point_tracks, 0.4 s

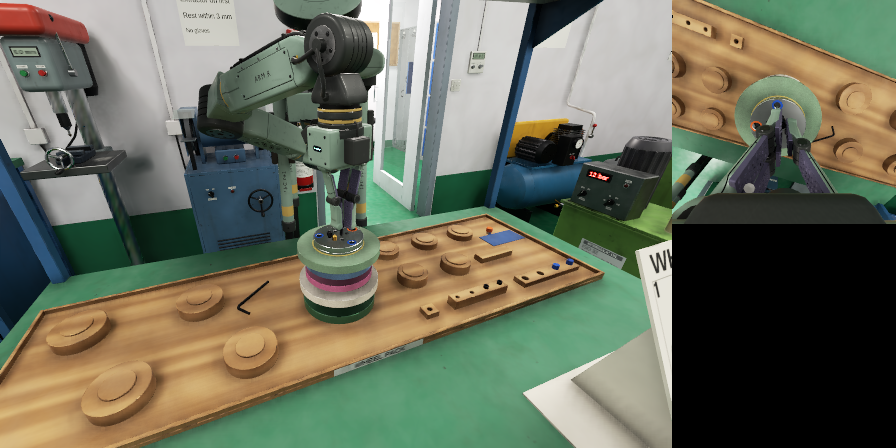R 8 -11 505, 1 89 45, -76 30 -57, 4. Base. Camera 418, -1 -89 -45
0: (339.1, 143.6, 0.451)
1: (345.1, 214.3, 0.512)
2: (334.1, 218.6, 0.498)
base: (0.000, 0.000, 0.000)

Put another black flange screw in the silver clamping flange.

0: (339.0, 145.0, 0.453)
1: (344.4, 215.5, 0.514)
2: (334.5, 219.3, 0.501)
